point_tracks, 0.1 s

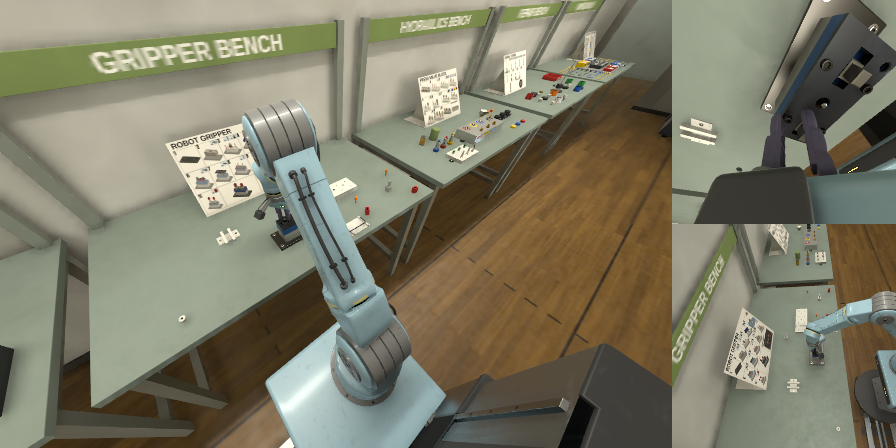R -196 -31 808, 0 68 73, 98 16 -15, 18. Base. Camera 664, 0 -68 -73
0: (273.9, 188.0, 0.720)
1: (275.7, 213.7, 0.811)
2: (285.6, 215.3, 0.805)
base: (0.000, 0.000, 0.000)

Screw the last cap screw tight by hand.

0: (273.7, 188.2, 0.718)
1: (274.6, 215.8, 0.802)
2: (286.4, 213.7, 0.809)
